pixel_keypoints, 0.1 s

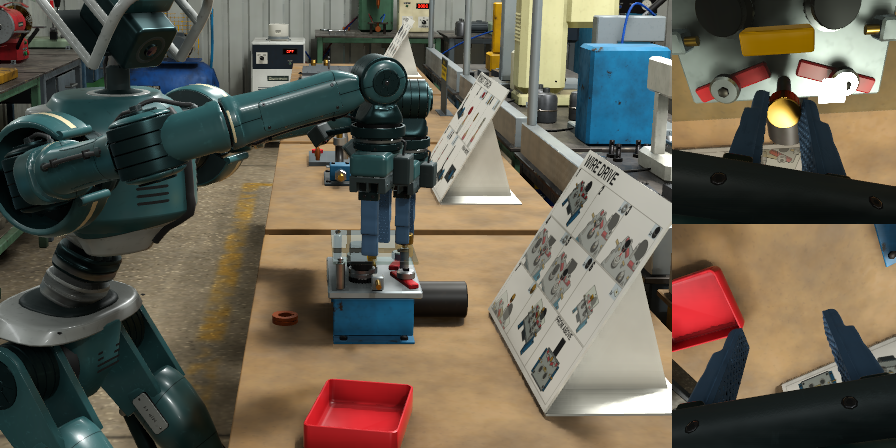R 52 20 1462, -1 97 23, 26 -22 94, 61. L 106 15 1735, -1 97 23, 27 -22 94, 25. Base. Camera 554, 1 -97 -23

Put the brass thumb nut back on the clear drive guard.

R540387500 L569402500571514492563518508 B500500500
